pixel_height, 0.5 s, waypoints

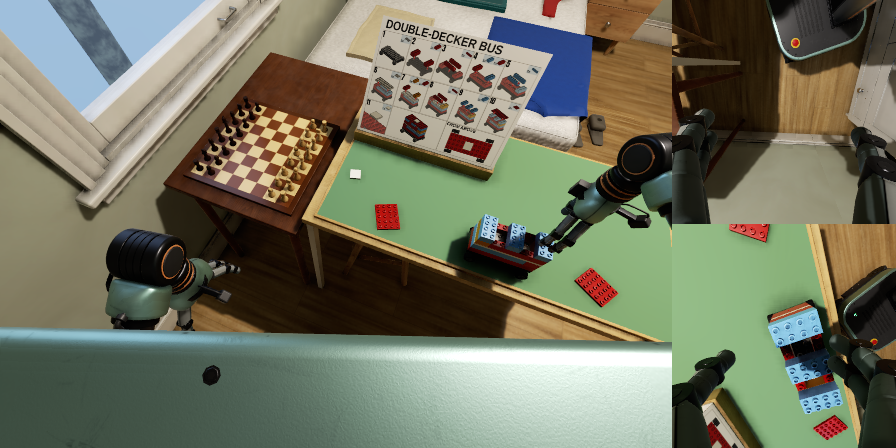R 483 592 297, 0 100 0, -63 0 -78, 91, tips 0 -57 146, 12 51 147, -12 51 147. L -253 620 148, 0 100 0, -38 0 -92, 126, tips 0 75 145, 12 -74 147, -12 -74 147. Base. Camera 772, 0 89 46, 100 0 0

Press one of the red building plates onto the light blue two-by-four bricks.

R593236166501555500465t500515496i500478484m500477484 L210298152 B500500500
